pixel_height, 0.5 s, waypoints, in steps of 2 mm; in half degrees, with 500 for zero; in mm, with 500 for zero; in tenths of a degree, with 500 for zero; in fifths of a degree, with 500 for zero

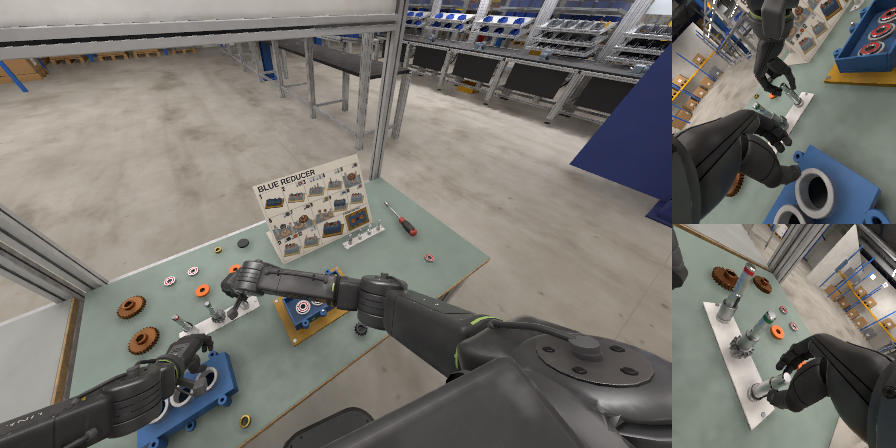R -289 628 315, -4 100 5, -89 -6 46, 27, tips 13 20 105, 20 59 105, 5 59 105, -8 34 56, -18 33 50. L -314 611 149, 0 100 1, 17 0 -98, 26, tips 13 -20 105, 20 -59 105, 5 -59 105, -8 -34 55, -18 -33 50. Base. Head -20 45. Camera 1563, 0 71 70, 100 0 0

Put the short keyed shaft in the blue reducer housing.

R238296466500500500491t500505500i500496500m500495500r500499500l500500500 L204358476500500500501t500500500i500500500m500499501r500500499l500500500 B501500499
